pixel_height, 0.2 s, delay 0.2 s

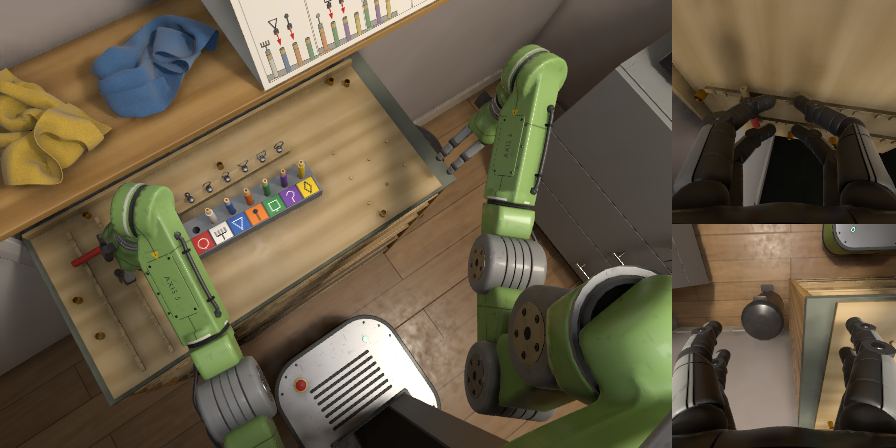R 361 819 411, 0 100 0, -83 0 -56, 126, tips 18 -74 147, 18 74 147, -18 74 147, -18 -74 147. L -341 839 155, -44 89 -12, 55 16 -82, 18, tips 19 17 147, 18 -17 147, -18 -17 147, -18 17 147. Base. Camera 894, 8 96 27, 100 -8 0

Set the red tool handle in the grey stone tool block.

R472145075 L091245063467497518500t500500500i500499500m500500500r500500500 B500500500
